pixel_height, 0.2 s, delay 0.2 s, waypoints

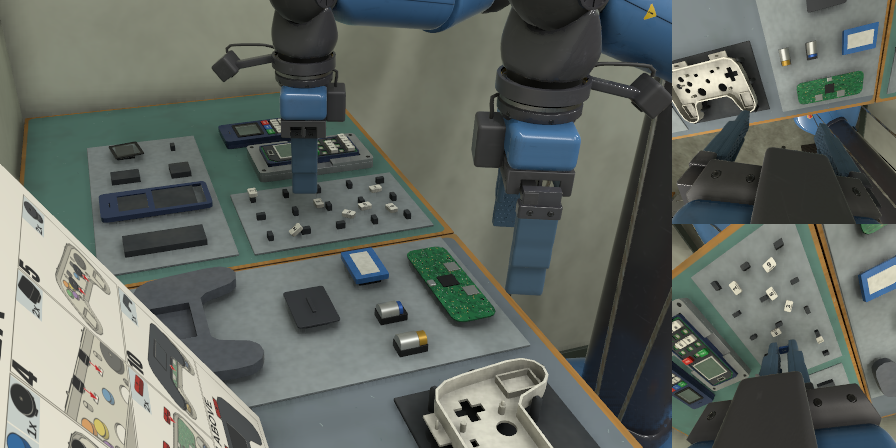R -32 405 779, 0 100 0, 2 0 -100, 14. L 158 338 532, 0 100 0, 8 0 100, 94. Camera 448, 1 51 86, 100 -1 0

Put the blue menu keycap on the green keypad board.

R305172044500531500497 L516243111
